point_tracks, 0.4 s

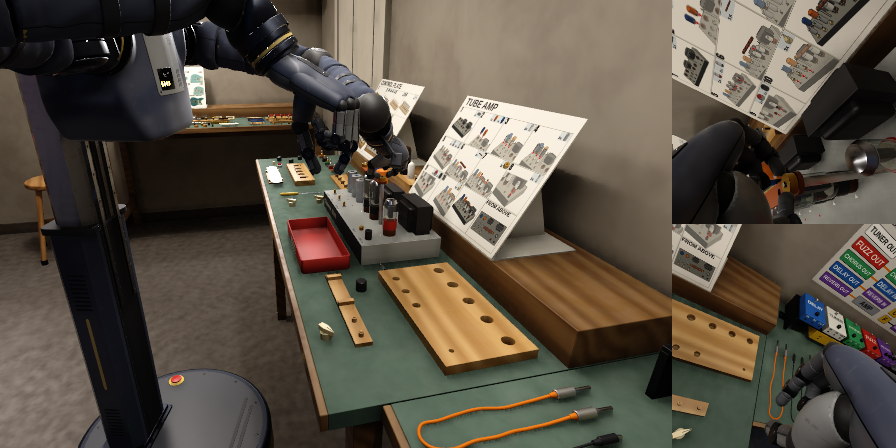R -11 -77 548, 0 92 38, 100 2 -5, 6, tips 15 32 124, 15 62 125, 6 43 74, -10 40 66, -21 39 60. L 106 -109 994, -29 55 78, -87 18 -45, 8, tips 17 -31 107, 18 -63 108, 6 -44 74, -10 -40 66, -22 -39 60. Base. Camera 450, 0 -92 -38
0: (325.4, 64.5, 0.502)
1: (316.4, 163.2, 0.549)
2: (336.4, 163.4, 0.547)
3: (0.015, 0.032, 0.124)
4: (0.015, 0.062, 0.125)
5: (0.006, 0.043, 0.074)
6: (-0.010, 0.040, 0.066)
7: (-0.021, 0.039, 0.060)
10: (400.9, 140.5, 0.900)
11: (375.0, 177.4, 0.987)
12: (384.7, 175.8, 1.000)
13: (0.017, -0.031, 0.107)
14: (0.018, -0.063, 0.108)
15: (0.006, -0.044, 0.074)
16: (-0.010, -0.040, 0.066)
17: (-0.022, -0.039, 0.060)
base: (0.000, 0.000, 0.000)

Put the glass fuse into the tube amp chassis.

0: (324.2, 64.5, 0.500)
1: (315.2, 163.5, 0.547)
2: (335.4, 163.8, 0.545)
10: (400.8, 140.5, 0.897)
11: (374.9, 177.4, 0.985)
12: (384.6, 175.8, 0.997)
13: (0.018, -0.031, 0.106)
14: (0.017, -0.063, 0.108)
17: (-0.021, -0.039, 0.060)
base: (0.000, 0.000, -0.190)
